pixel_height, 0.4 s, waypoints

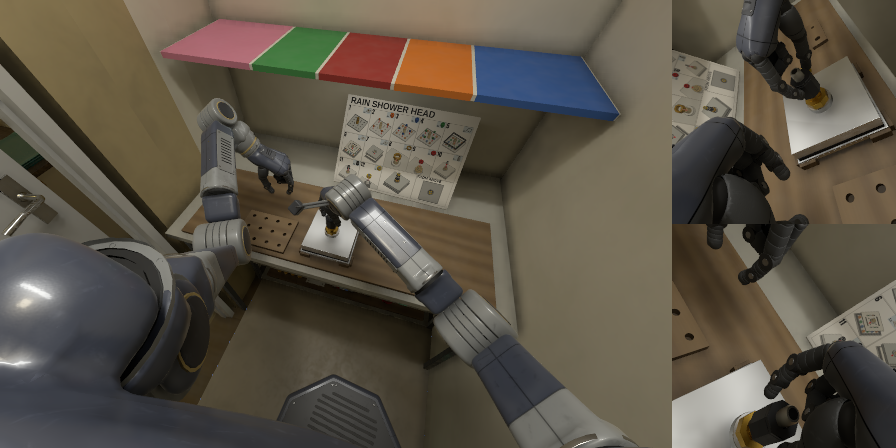R -14 561 450, 0 100 3, -21 -3 98, 15, tips -1 26 124, 31 68 126, 7 44 66, -10 42 59, -22 40 54. L -161 533 529, 0 100 0, -100 0 8, 20, tips 15 -22 124, 15 -72 125, 6 -43 74, -10 -40 66, -21 -39 60. Camera 689, 0 80 61, 100 0 0

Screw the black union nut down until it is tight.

R330217128500500500485t507514500i496486497m500500502r500500501l500500501 L279189155500500500499t500501500i500500500m500500500r500500501l500500500
